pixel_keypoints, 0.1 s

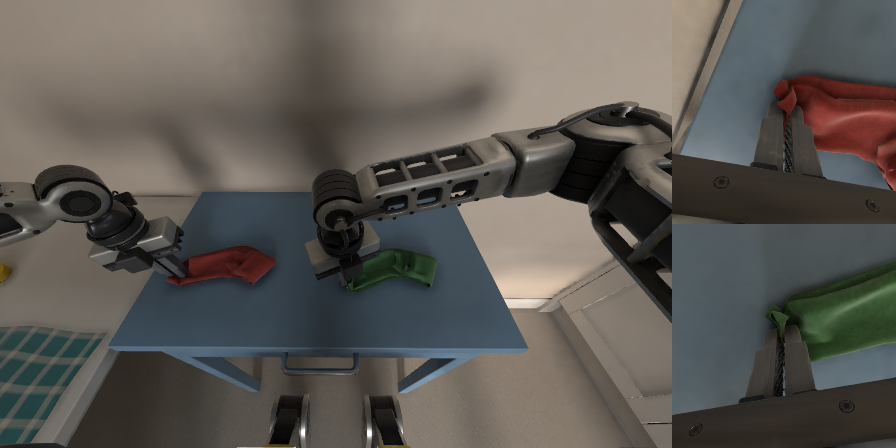R 20 104 446, 9 64 76, 93 -34 17, 4. L -318 94 455, 10 64 76, 95 -29 12, 4. Base. Head 0 48. Camera 556, 0 -67 -74

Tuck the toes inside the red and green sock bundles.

R512511468505573472520565474 L295502471345559474336563476 B500500500 E501500
